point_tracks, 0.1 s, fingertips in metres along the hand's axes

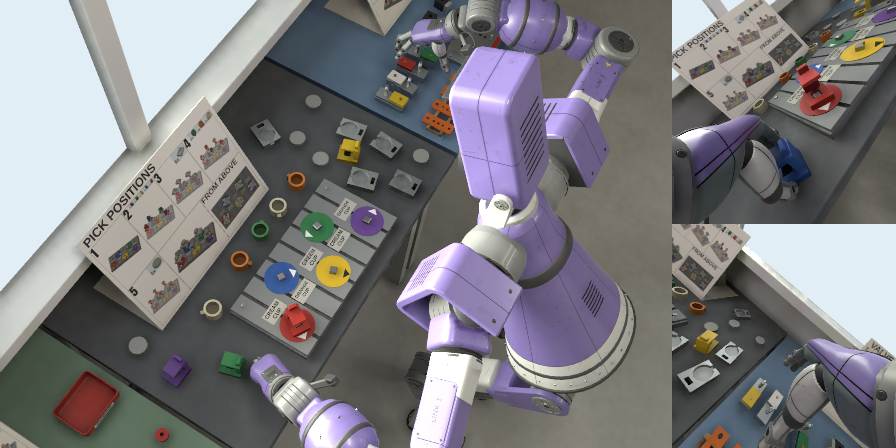R 204 -383 1826, -3 46 89, -93 -33 14, 96, tips 15 -12 123, 23 106 124, 6 106 125, -10 40 66. L -126 334 1635, -3 46 89, 61 71 -35, 36, tips 15 -22 124, 24 -72 126, 6 -73 125, -10 -40 63. Base. Camera 1623, 2 -46 -89
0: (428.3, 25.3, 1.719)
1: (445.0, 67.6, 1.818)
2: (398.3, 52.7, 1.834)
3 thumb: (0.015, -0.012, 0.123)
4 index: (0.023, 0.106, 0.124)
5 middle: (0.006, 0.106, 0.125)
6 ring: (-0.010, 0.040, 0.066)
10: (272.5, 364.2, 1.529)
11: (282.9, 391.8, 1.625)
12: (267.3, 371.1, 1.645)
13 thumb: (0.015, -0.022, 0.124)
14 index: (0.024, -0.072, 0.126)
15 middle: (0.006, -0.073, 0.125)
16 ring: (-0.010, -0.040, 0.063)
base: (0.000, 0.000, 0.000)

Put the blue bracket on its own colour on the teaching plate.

0: (428.4, 25.3, 1.719)
1: (445.1, 67.5, 1.818)
2: (398.2, 52.7, 1.834)
5 middle: (0.005, 0.106, 0.125)
10: (272.5, 364.1, 1.529)
11: (280.7, 389.0, 1.628)
12: (269.4, 373.9, 1.642)
13 thumb: (0.018, -0.055, 0.113)
14 index: (0.022, -0.053, 0.121)
15 middle: (0.005, -0.056, 0.120)
16 ring: (-0.010, -0.040, 0.061)
